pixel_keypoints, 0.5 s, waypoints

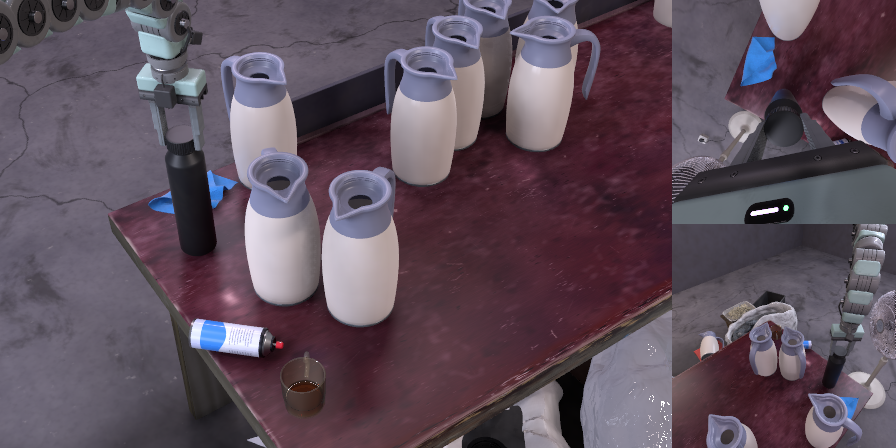R -283 -155 1707, 2 74 67, 97 14 -19, 57. Base. Camera 1291, -2 -74 -67

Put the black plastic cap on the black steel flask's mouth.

R338290501322367501369377500 B500500500
